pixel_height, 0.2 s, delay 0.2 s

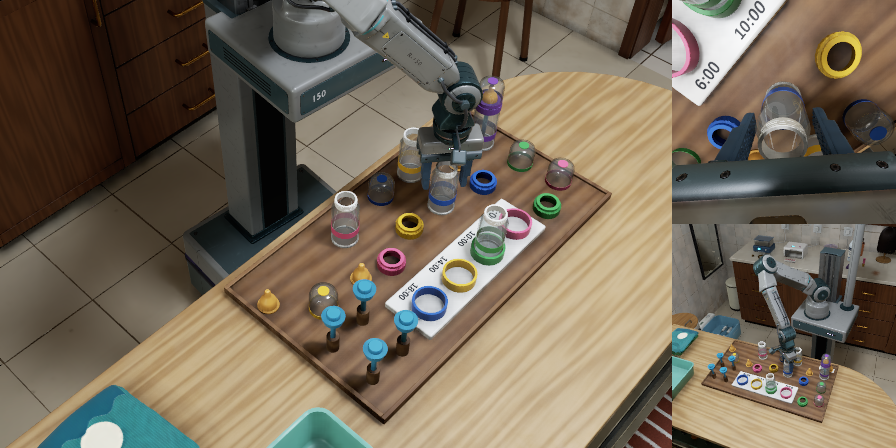R 217 1177 1130, 0 100 0, -99 0 -11, 60. Base. Camera 1260, 1 76 65, 100 -1 0

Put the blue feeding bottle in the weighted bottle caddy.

R444175096500500500480 B500500500
